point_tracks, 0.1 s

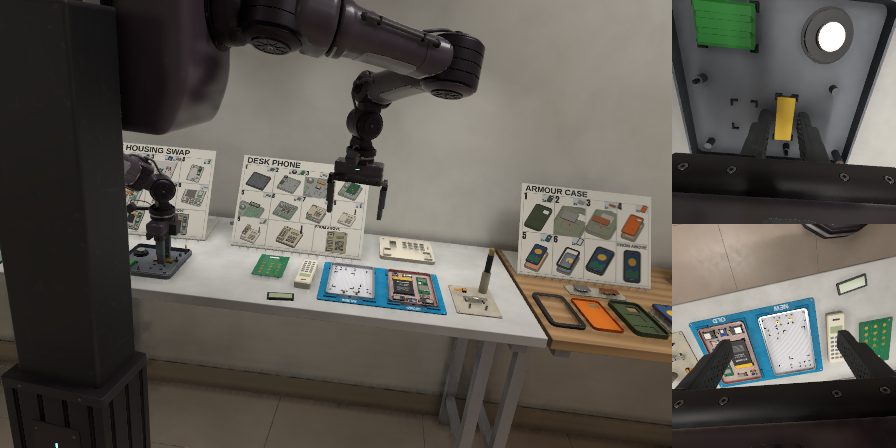R 44 -32 1136, -9 93 34, -98 -15 15, 110. L -494 96 1360, -9 93 35, 8 -34 94, 27. Base. Camera 1400, 9 -93 -34
0: (359.1, 160.7, 1.095)
1: (380.4, 213.8, 1.126)
2: (327.1, 205.7, 1.145)
10: (161.5, 217.1, 1.318)
11: (166.3, 253.0, 1.382)
12: (159.4, 259.7, 1.338)
base: (0.000, 0.000, 0.000)

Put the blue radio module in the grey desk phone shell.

0: (359.1, 160.8, 1.095)
1: (380.4, 213.8, 1.126)
2: (327.2, 205.8, 1.146)
10: (161.5, 215.1, 1.316)
11: (166.4, 251.1, 1.380)
12: (159.5, 257.7, 1.336)
